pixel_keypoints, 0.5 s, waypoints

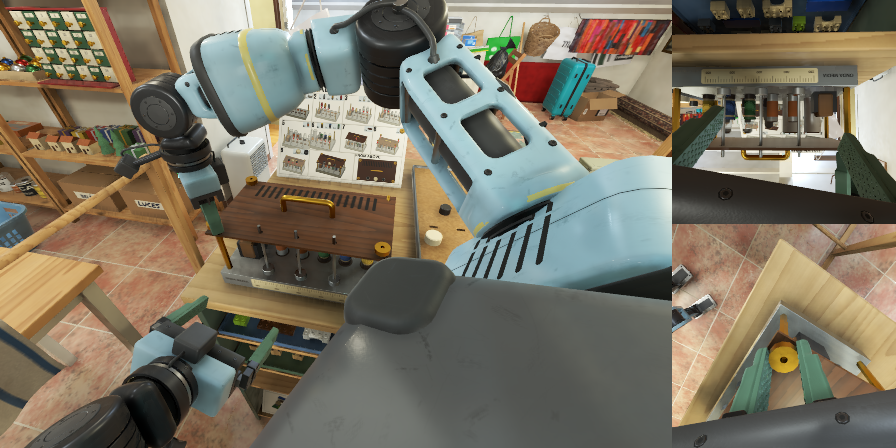R -225 -3 516, 1 76 65, -56 -54 64, 25. L -151 145 418, 21 -21 96, -92 -37 12, 110. Base. Head -55 40. Camera 1334, 0 -77 -64

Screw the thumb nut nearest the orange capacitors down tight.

R356409500382509491374484508 B500500500 E500500
